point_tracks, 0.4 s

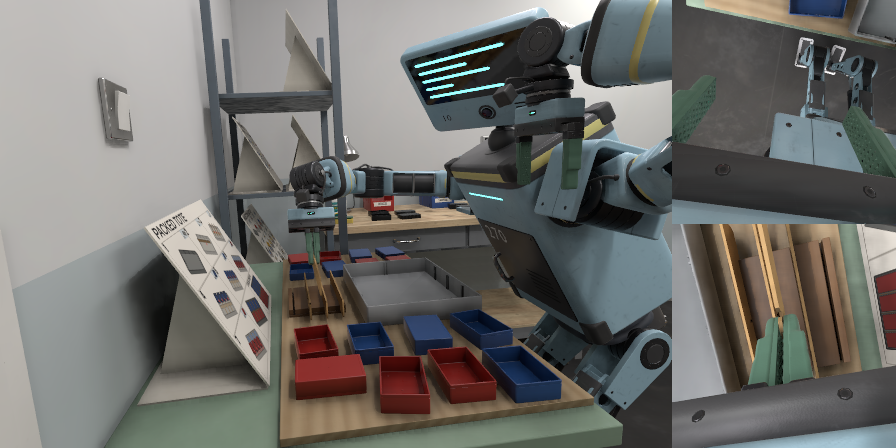R -52 83 925, 9 96 -27, -99 6 -12, 2. L 342 -73 642, 5 99 16, -9 -16 98, 110. Base. Camera 344, -5 -99 -16
0: (309.4, 209.9, 0.957)
1: (317.7, 258.0, 0.927)
2: (308.2, 258.6, 0.924)
10: (546.4, 102.6, 0.623)
11: (521.4, 176.8, 0.706)
12: (570.7, 180.5, 0.578)
base: (0.000, 0.000, 0.000)

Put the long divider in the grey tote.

0: (346.5, 208.5, 0.971)
1: (355.7, 255.8, 0.940)
2: (347.5, 256.4, 0.937)
10: (546.4, 102.5, 0.623)
11: (521.5, 176.8, 0.706)
12: (570.8, 180.4, 0.578)
